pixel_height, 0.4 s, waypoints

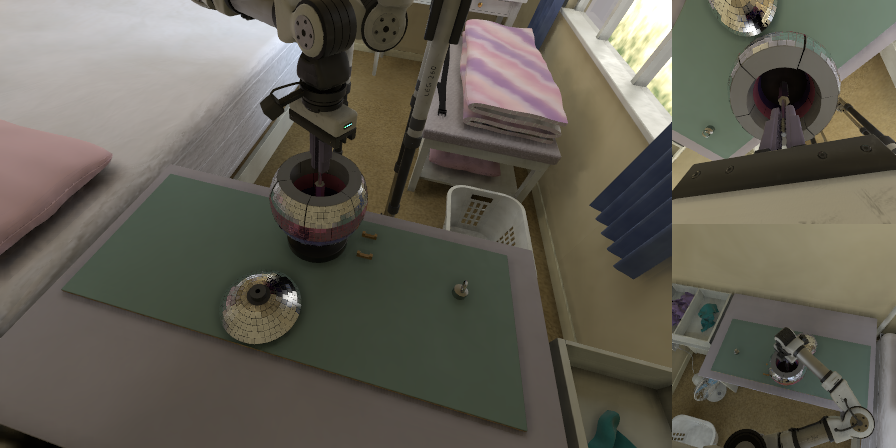R -4 369 455, 0 100 1, -71 0 70, 7. Base. Camera 604, 5 76 64, 100 -7 0

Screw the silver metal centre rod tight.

R319162235500523500493 B500500500
